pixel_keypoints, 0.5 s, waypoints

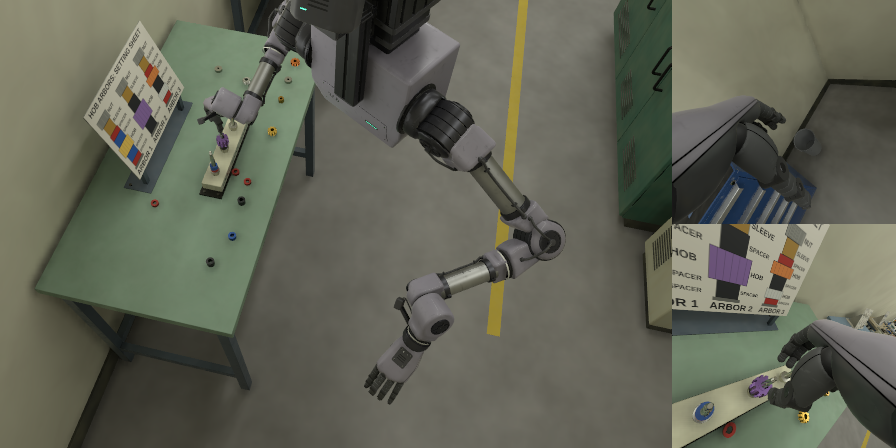R -389 -328 1869, -3 50 87, -48 -77 42, 40, tips 15 19 124, 23 74 125, 5 74 125, -11 41 63, -27 39 56. L 123 352 1385, -3 50 87, 69 -62 38, 96, tips 15 12 123, 26 -105 124, 5 -106 125, -16 -106 122, -40 -102 103. Base. Camera 1677, 3 -50 -87

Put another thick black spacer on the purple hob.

R370358463386398470366390460t500500500i500500500m500500500r500499503l500499504 L555694500 B500500500
